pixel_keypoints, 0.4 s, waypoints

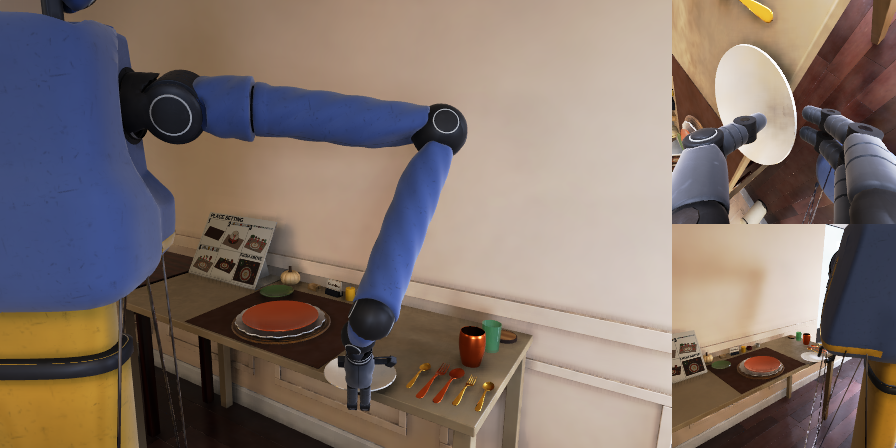R 61 415 1201, 5 67 74, -7 74 -67, 45, tips 0 -35 177, 15 33 178, -15 33 178. Base. Camera 676, 0 -98 -21

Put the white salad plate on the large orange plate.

R521710503522725501521757505t500505500i500496500m500496500 B500500500
